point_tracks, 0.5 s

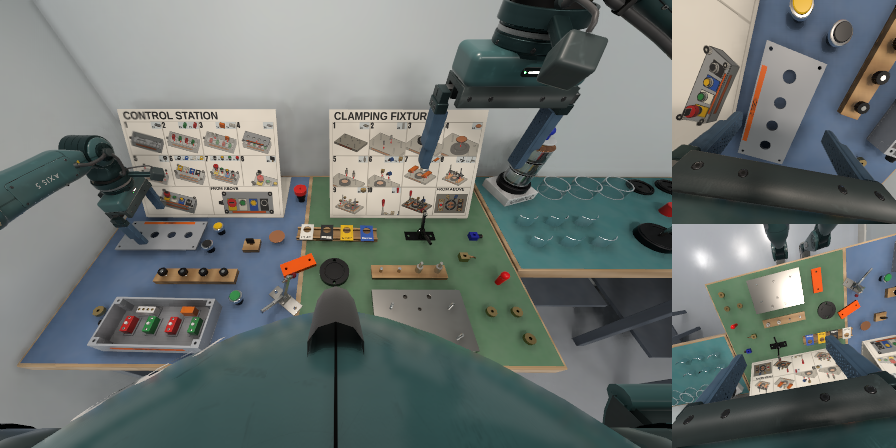R 176 -87 319, 0 64 77, -100 0 0, 110. L -481 -6 640, 1 65 76, 11 76 -64, 110. Base. Head 0 50. Camera 1430, 0 -64 -77
0: (526.5, 45.2, 0.227)
1: (521.5, 156.0, 0.319)
2: (421.1, 156.1, 0.319)
10: (118.1, 185.3, 0.548)
11: (139.3, 240.7, 0.598)
12: (158.3, 202.9, 0.681)
base: (0.000, 0.000, 0.000)
head: (-0.001, 0.874)

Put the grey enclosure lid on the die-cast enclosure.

0: (526.5, 45.3, 0.227)
1: (521.5, 156.1, 0.319)
2: (421.1, 156.1, 0.319)
10: (126.0, 191.3, 0.578)
11: (142.5, 243.6, 0.628)
12: (165.2, 206.7, 0.712)
head: (-0.003, 0.872)
